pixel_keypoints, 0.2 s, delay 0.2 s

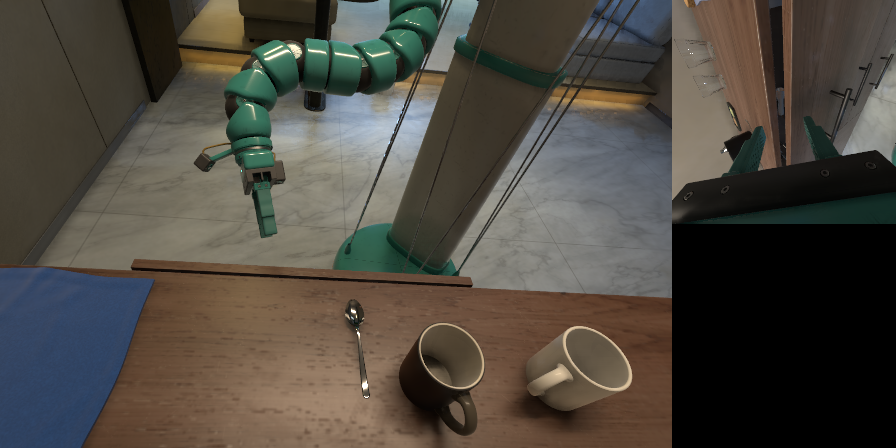R -117 9 577, 19 98 -5, -30 10 95, 54. Camera 704, 12 -67 -73

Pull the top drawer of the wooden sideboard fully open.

R454441682460519661456530636
